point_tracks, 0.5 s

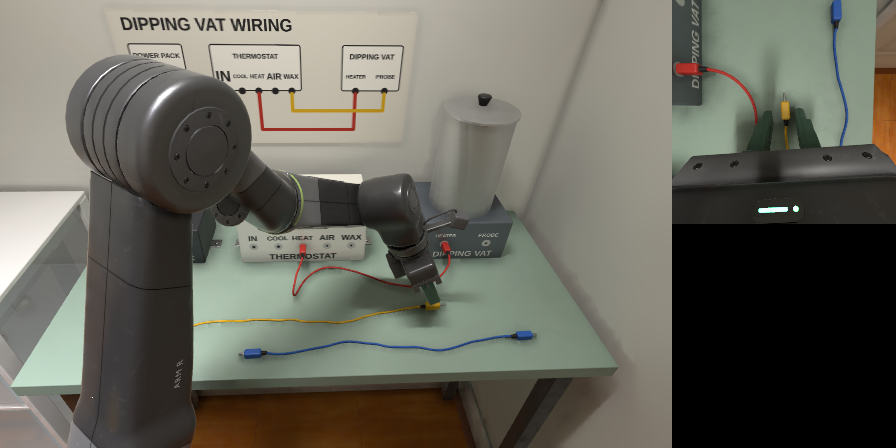R 171 120 741, 40 69 61, 14 61 -78, 28. Camera 593, 2 -79 -61
0: (409.8, 245.9, 0.668)
1: (424.6, 279.5, 0.760)
2: (433.0, 298.8, 0.722)

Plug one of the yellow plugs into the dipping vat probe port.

0: (410.9, 250.8, 0.677)
1: (425.6, 283.9, 0.768)
2: (433.6, 303.2, 0.730)
